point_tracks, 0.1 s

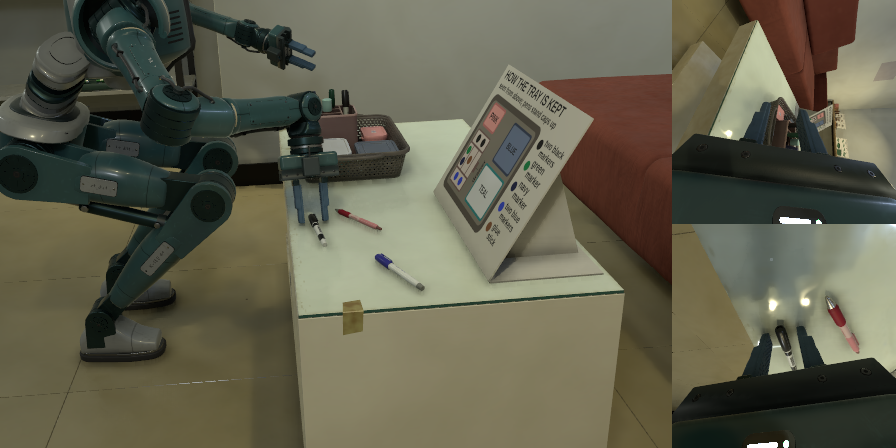R -45 -16 1532, 10 99 6, 98 -11 18, 36. L -70 -446 2141, 86 42 -30, 1 -60 -80, 38. Base. Camera 988, -4 -92 -38
0: (305.9, 153.3, 1.525)
1: (297.9, 216.4, 1.527)
2: (326.1, 213.4, 1.537)
10: (272.5, 43.3, 2.177)
11: (309.2, 50.5, 2.118)
12: (309.4, 66.8, 2.164)
base: (0.000, 0.000, 0.000)

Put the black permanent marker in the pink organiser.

0: (305.8, 153.8, 1.525)
1: (305.0, 216.2, 1.530)
2: (319.0, 214.6, 1.535)
10: (272.5, 43.2, 2.176)
11: (309.2, 50.5, 2.118)
12: (309.4, 66.7, 2.164)
